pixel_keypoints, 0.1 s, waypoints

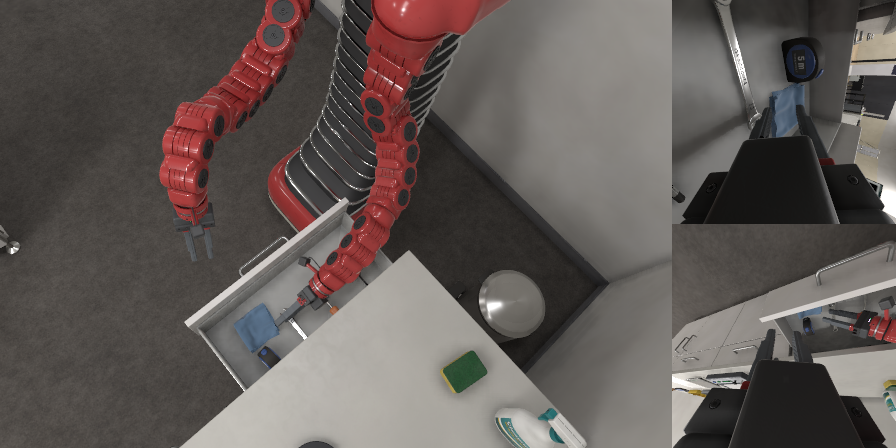R -306 69 1121, -5 71 70, 96 -15 22, 25. L -143 259 1333, -69 65 33, -39 5 -92, 35. Camera 1395, 9 -35 -93

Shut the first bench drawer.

R358487500356546500376541500 L472601462441646479451632477
